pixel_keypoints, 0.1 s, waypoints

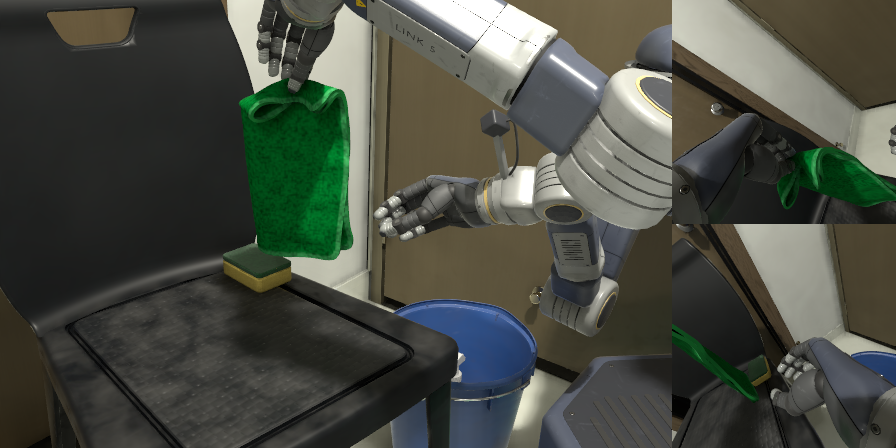R 69 -2 892, -88 46 12, -7 -38 92, 26, tips 15 26 124, 21 68 125, 4 67 125, -13 68 122, -28 70 110. L -47 -179 792, -28 66 70, -1 73 -69, 1, tips 14 -34 125, 24 -51 126, 4 -50 126, -13 -47 122, -27 -49 110. Camera 904, 0 -92 -38

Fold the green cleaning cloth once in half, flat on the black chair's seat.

R629434499552505502547488497t500500500i500500501m500501500r500500500l500500500 L487144499460283501461271497t502480493i497512495m500506497r500499500l500500500
